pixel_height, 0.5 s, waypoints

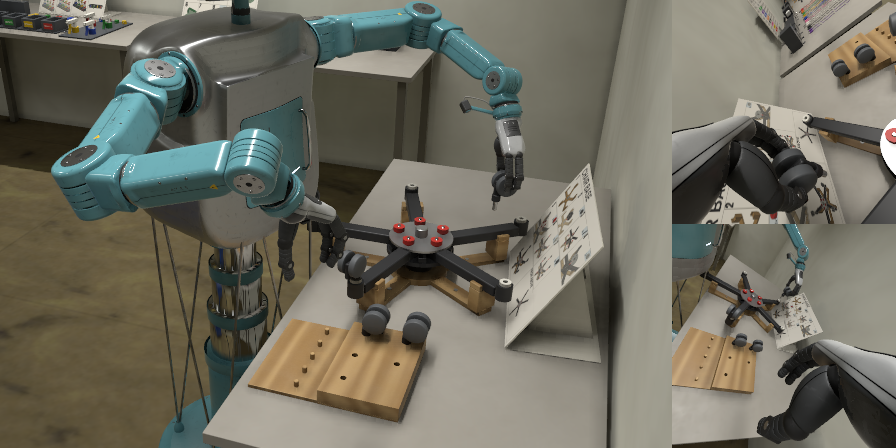R -29 576 990, 0 100 0, 76 0 65, 57, tips 15 11 124, 23 83 125, 7 83 125. L 398 690 1577, 6 100 6, -17 -5 98, 42, tips 16 -17 124, 24 -74 126, 7 -74 126. Base. Camera 941, 1 46 89, 100 -2 0

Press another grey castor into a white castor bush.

R308263365500500500499t500500500i500500500m500500500 L532179208501487497486t501479495i499512498m500511497 B500500500
